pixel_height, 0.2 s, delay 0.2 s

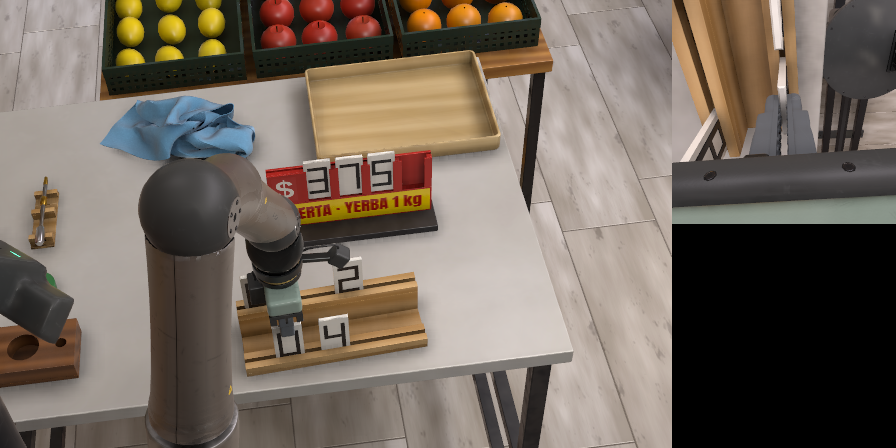R -143 1264 964, 0 100 0, 17 0 -99, 5. Camera 1356, -4 74 68, 100 6 0

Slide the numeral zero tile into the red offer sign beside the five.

R285298144501501499495
